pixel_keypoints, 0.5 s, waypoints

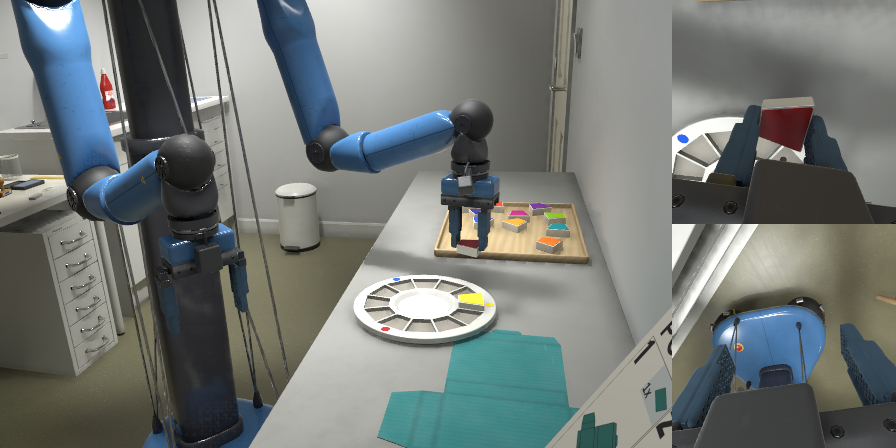R -187 129 855, 6 94 32, -83 23 -51, 94. L 248 32 1092, 6 94 32, 88 10 -47, 40. Camera 474, -6 -94 -32

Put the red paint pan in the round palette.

R361515500 L610445445620550438601536456
